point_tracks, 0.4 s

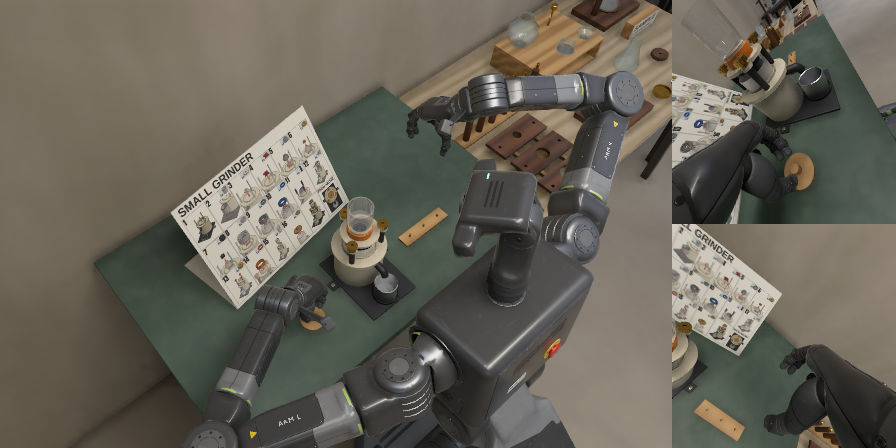R 208 -187 1332, 0 57 82, -71 -58 40, 70, tips 15 4 125, 24 89 126, 6 89 126, -10 40 66, -22 39 59. L -54 198 1355, 1 58 82, -43 74 -52, 27, tips 15 -26 124, 24 -67 125, 7 -68 125, -10 -40 66, -22 -39 60. Base. Camera 2078, -1 -57 -82
0: (434.5, 100.6, 1.233)
1: (443.0, 150.5, 1.313)
2: (412.1, 129.7, 1.350)
3: (0.015, 0.004, 0.125)
4: (0.024, 0.089, 0.126)
5: (0.006, 0.089, 0.126)
6: (-0.010, 0.040, 0.066)
7: (-0.022, 0.039, 0.059)
10: (309.1, 283.4, 1.257)
11: (306.8, 317.6, 1.343)
12: (316.0, 301.0, 1.367)
13: (0.015, -0.026, 0.124)
14: (0.024, -0.067, 0.125)
15: (0.007, -0.068, 0.125)
16: (-0.010, -0.040, 0.066)
17: (-0.022, -0.039, 0.060)
base: (0.000, 0.000, 0.000)

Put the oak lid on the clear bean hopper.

0: (434.6, 100.6, 1.233)
1: (443.2, 150.5, 1.314)
2: (412.2, 129.7, 1.350)
5: (0.006, 0.090, 0.126)
6: (-0.010, 0.040, 0.065)
7: (-0.021, 0.039, 0.059)
10: (309.6, 287.2, 1.270)
11: (307.2, 320.5, 1.357)
12: (316.5, 303.9, 1.381)
13: (0.015, -0.025, 0.124)
15: (0.007, -0.068, 0.126)
16: (-0.010, -0.040, 0.067)
17: (-0.021, -0.039, 0.060)
